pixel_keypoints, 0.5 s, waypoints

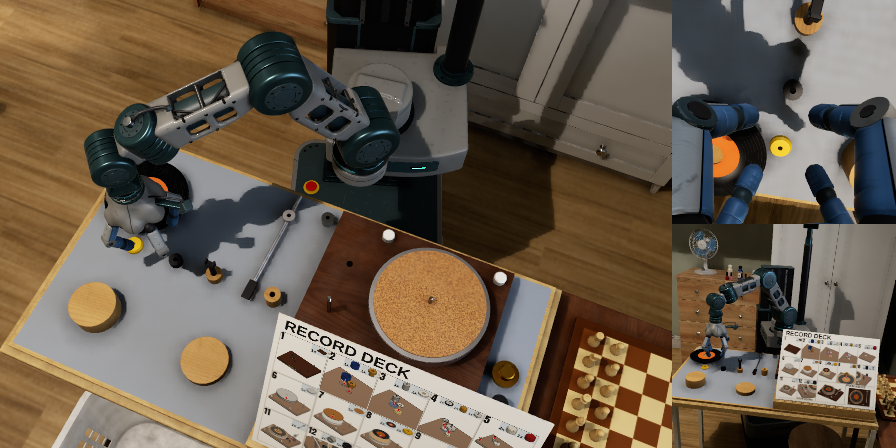R -353 14 1308, -1 45 89, -83 50 -26, 70, tips 0 -45 157, 44 0 158, 0 45 158, -45 0 158. Base. Camera 2053, 1 -45 -89

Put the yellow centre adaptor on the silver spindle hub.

R275490537311513534272551533t500500500i500500500m500500500r500500500 B500500500
